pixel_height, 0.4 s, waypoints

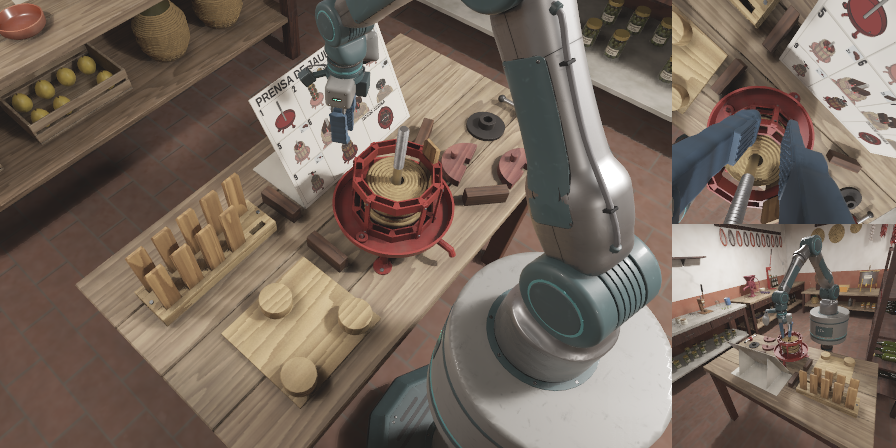R 14 759 745, 1 100 0, 25 0 97, 26. Base. Camera 1029, 0 83 55, 100 1 0

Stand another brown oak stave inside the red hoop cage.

R307141261500451501500
